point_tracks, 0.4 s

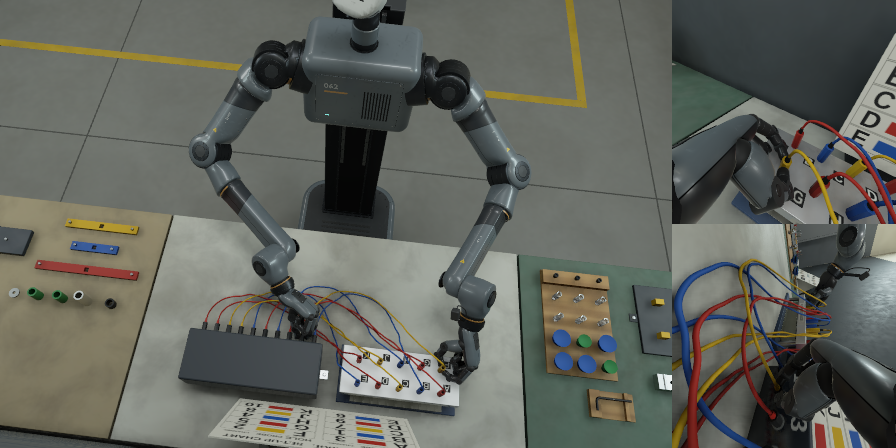R -91 296 1350, -12 94 31, 95 20 -22, 0, tips 15 37 123, 24 58 124, 6 45 64, -14 42 57. L 266 367 1269, -66 59 47, -56 -80 21, 2, tips 16 -32 107, 25 -56 109, 6 -45 64, -14 -43 56. Base. Camera 1394, 3 -44 -90
0: (305.4, 293.5, 1.313)
1: (297.3, 332.8, 1.353)
2: (304.4, 334.6, 1.348)
3: (0.015, 0.037, 0.123)
4: (0.024, 0.058, 0.124)
5: (0.006, 0.045, 0.064)
6: (-0.014, 0.042, 0.057)
10: (478.5, 346.6, 1.212)
11: (438.1, 365.4, 1.271)
12: (443.3, 372.8, 1.266)
13: (0.016, -0.032, 0.107)
14: (0.025, -0.056, 0.109)
15: (0.006, -0.045, 0.064)
16: (-0.014, -0.043, 0.056)
base: (0.000, 0.000, 0.000)

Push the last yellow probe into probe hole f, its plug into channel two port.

0: (305.0, 290.0, 1.310)
1: (296.9, 329.6, 1.349)
2: (303.9, 331.5, 1.344)
3: (0.015, 0.036, 0.123)
4: (0.024, 0.059, 0.124)
6: (-0.013, 0.042, 0.057)
10: (481.3, 346.0, 1.207)
11: (440.3, 364.4, 1.266)
12: (446.1, 372.6, 1.261)
13: (0.016, -0.030, 0.107)
14: (0.025, -0.058, 0.109)
16: (-0.013, -0.042, 0.056)
base: (0.000, 0.000, 0.001)
